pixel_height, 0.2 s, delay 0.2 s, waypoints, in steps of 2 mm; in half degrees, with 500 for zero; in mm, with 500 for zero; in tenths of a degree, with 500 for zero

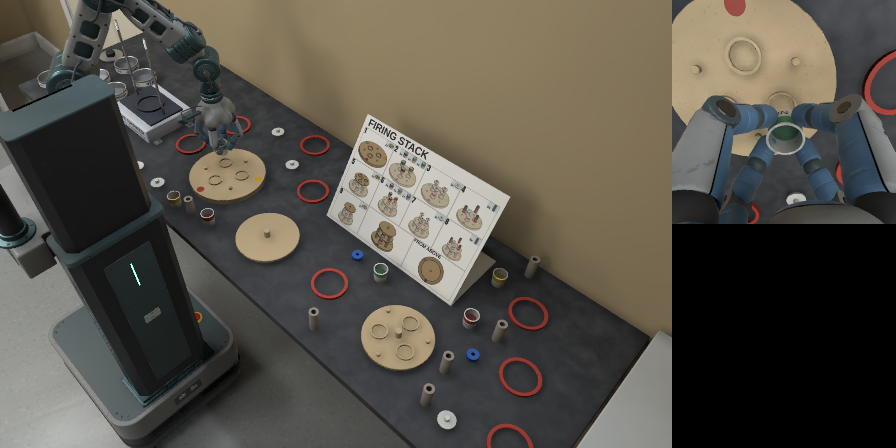R -326 1058 1265, 0 100 0, 8 0 100, 29, tips 0 -22 158, 23 0 157, 0 26 158, -23 0 158. Base. Camera 1907, 0 74 67, 100 0 0

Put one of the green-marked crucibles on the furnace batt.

R220144423500500500485t500507497i491500496m500489495r511500495 B500500500
